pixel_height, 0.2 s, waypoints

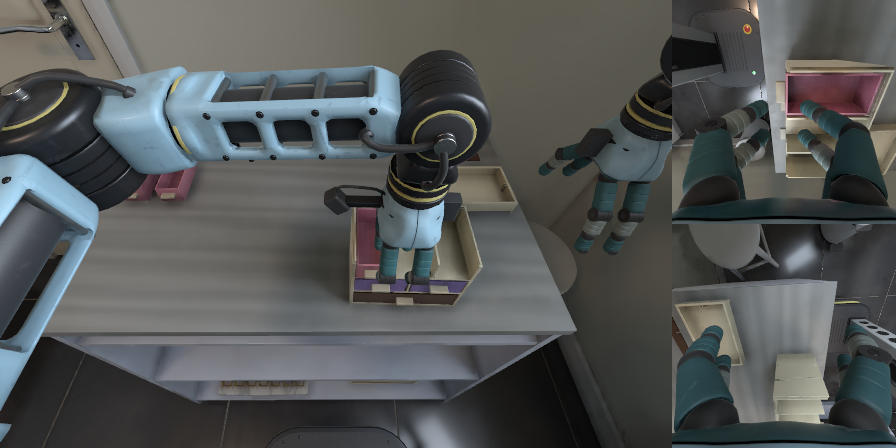R 343 348 299, 0 100 0, -5 0 -100, 112, tips 19 -71 129, 19 71 129, -19 71 129, -19 -71 129. L 78 366 219, 0 100 0, 4 0 100, 32, tips 19 24 131, 19 -24 130, -19 -24 131, -19 24 131. Base. Head 0 53. Camera 526, 0 80 60, 100 0 0

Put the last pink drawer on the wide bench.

R575203178500500500500t500500500i500501499m500500500r500499499 L394259157500500500499t500501500i500500500m500500500r500499500 B501499500 E499500
